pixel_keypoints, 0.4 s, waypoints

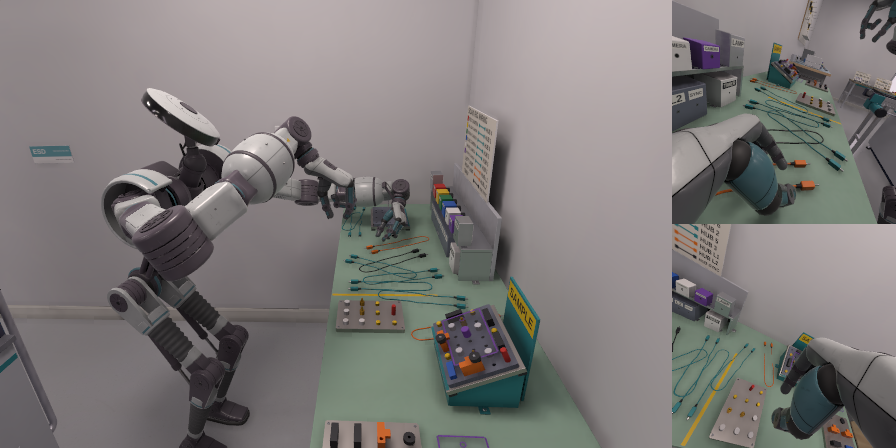R 6 -32 1141, 4 92 40, 96 7 -25, 13, tips 22 35 153, 23 81 155, 8 54 93. L 201 50 1724, -63 78 0, -46 -37 81, 13, tips 21 -35 153, 23 -82 154, 9 -54 93. Base. Camera 786, -4 -92 -40

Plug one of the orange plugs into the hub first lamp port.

R500422500495482501508483499t500500500i500500500m500500500 L556489492536518497541524491t500500500i500500500m500500500
